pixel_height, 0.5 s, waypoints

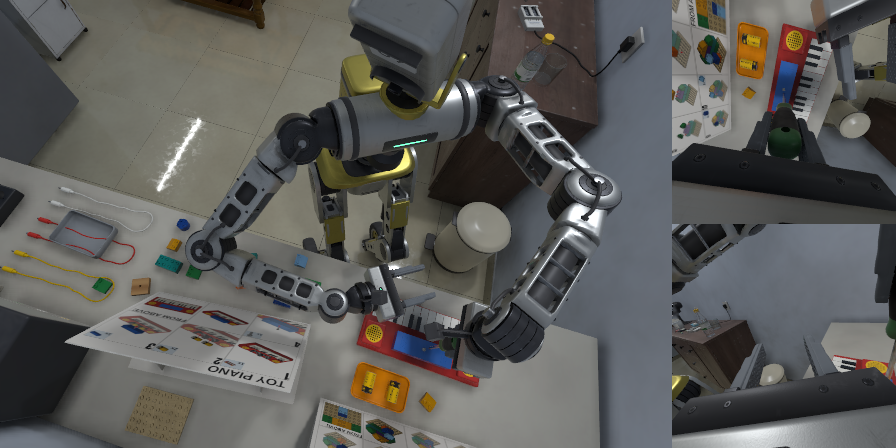R 236 721 179, 96 6 27, 27 0 -96, 54. L 269 677 48, 0 100 0, 32 0 95, 33. Base. Camera 937, 5 92 40, 100 -6 0

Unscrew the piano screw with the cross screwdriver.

R422281216500500500500 L453343258500500500490 B500500500
